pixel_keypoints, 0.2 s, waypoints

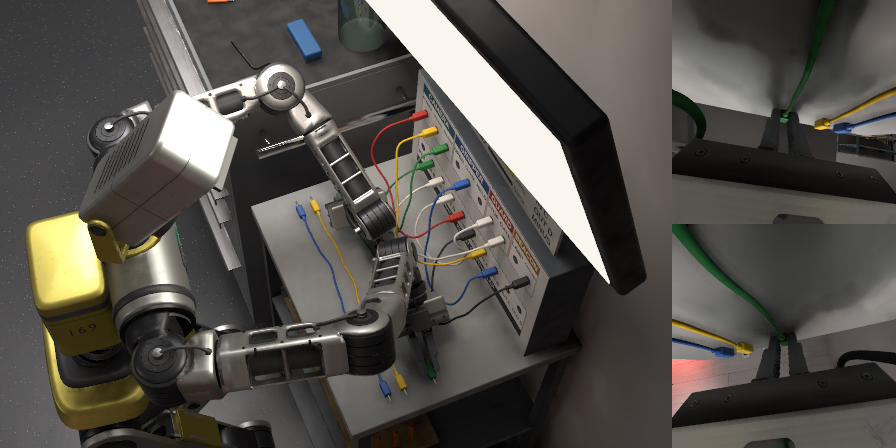R 165 253 1748, 28 95 16, 93 -31 19, 12. L 15 -48 1956, -27 -19 94, -93 31 -20, 12. Base. Camera 1603, -1 -56 -83

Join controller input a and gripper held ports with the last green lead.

R573614498586711499596705497 L524477499501464499511460498 B500500500
